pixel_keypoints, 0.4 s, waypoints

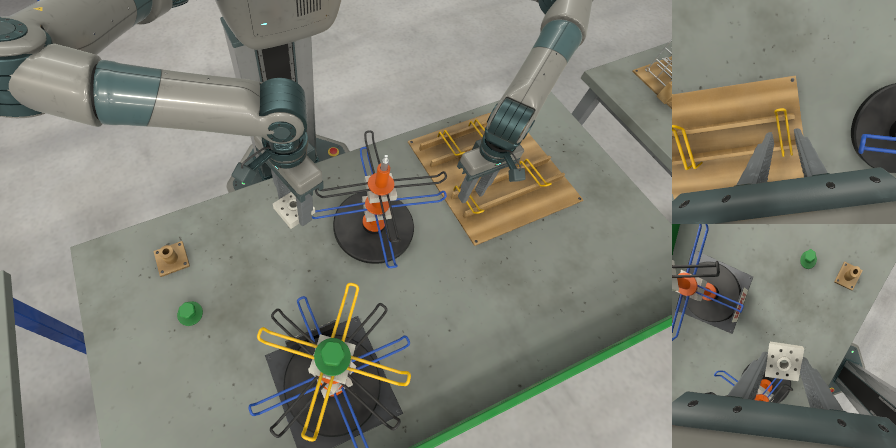R -79 -34 828, -1 48 88, -62 -69 37, 57. L 333 -75 1057, -1 47 88, -92 34 -20, 38. Base. Camera 944, 1 -47 -88

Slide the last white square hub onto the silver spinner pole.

R513349455527421474493409449 L649410500624459500644447500 B499501500
